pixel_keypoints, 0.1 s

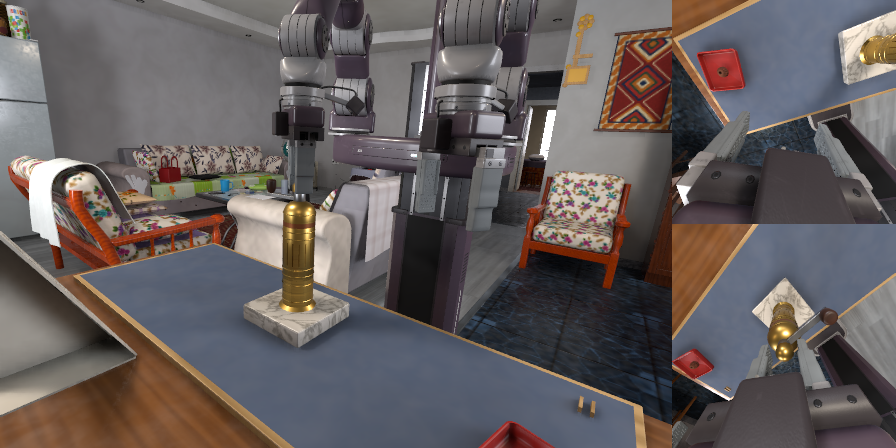R -60 -67 583, -5 97 24, -33 -25 91, 38. L 148 -16 451, -4 97 25, -37 -25 90, 94. Base. Camera 344, 5 -97 -25

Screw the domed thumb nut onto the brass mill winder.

R464329499475443513453437487 L624337500 B500500500
